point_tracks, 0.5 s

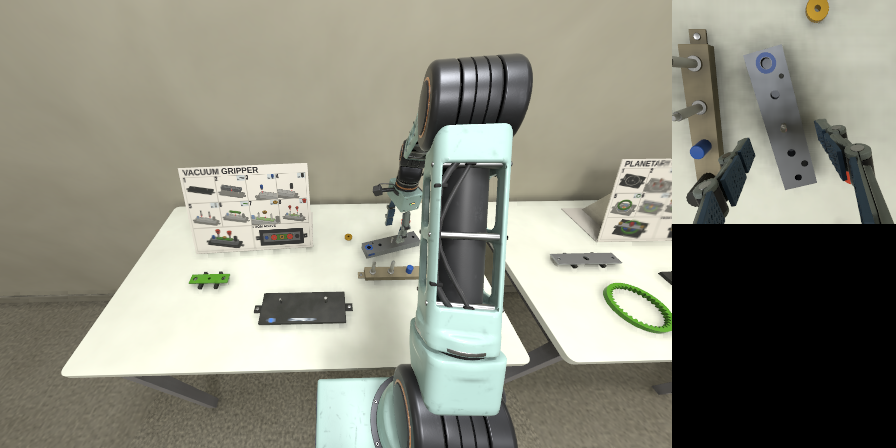R 202 17 796, 0 70 71, -29 -68 67, 74. Base. Camera 675, 0 -70 -71
0: (400.9, 201.1, 0.711)
1: (400.3, 238.0, 0.764)
2: (387.8, 218.9, 0.828)
base: (0.000, 0.000, 0.000)

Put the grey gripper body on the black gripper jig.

0: (400.3, 203.5, 0.716)
1: (399.8, 239.9, 0.770)
2: (387.4, 220.8, 0.833)
